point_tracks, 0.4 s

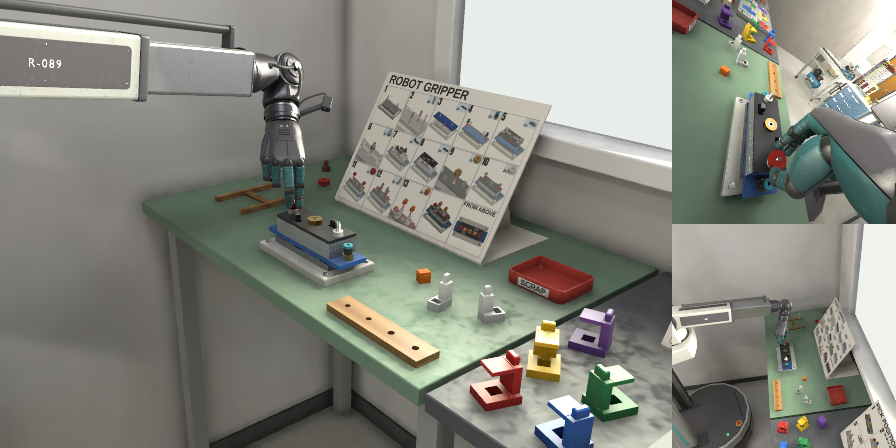R -77 -48 1256, -1 93 38, 11 38 -92, 24, tips 14 26 122, 24 66 123, 6 66 122, -8 29 65, -17 31 57. Base. Camera 529, 0 -93 -38
0: (291.1, 131.7, 1.210)
1: (291.6, 192.4, 1.276)
2: (292.9, 200.8, 1.235)
3: (0.014, 0.026, 0.122)
4: (0.024, 0.066, 0.123)
5: (0.006, 0.066, 0.122)
6: (-0.008, 0.029, 0.065)
7: (-0.017, 0.031, 0.057)
base: (0.000, 0.000, 0.000)

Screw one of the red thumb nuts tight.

0: (290.7, 131.4, 1.211)
1: (281.0, 193.6, 1.269)
2: (304.4, 199.0, 1.243)
3: (0.015, 0.023, 0.122)
4: (0.024, 0.071, 0.123)
5: (0.006, 0.071, 0.123)
6: (-0.009, 0.030, 0.075)
7: (-0.017, 0.031, 0.068)
